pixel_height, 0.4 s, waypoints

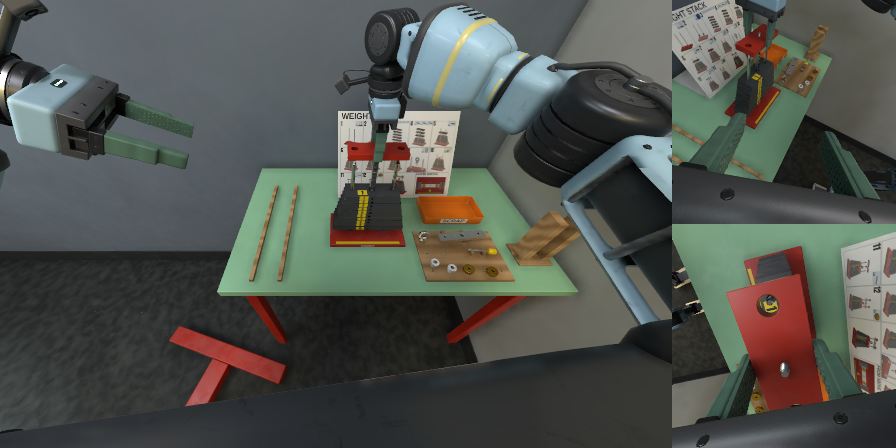R 97 284 487, 1 100 0, 0 0 100, 56. L -212 156 285, 80 54 27, 31 0 -95, 74. Base. Head -7 49. Camera 587, 0 75 66, 100 0 0

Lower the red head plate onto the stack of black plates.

R373170243500500500490 L179141432 B500500500
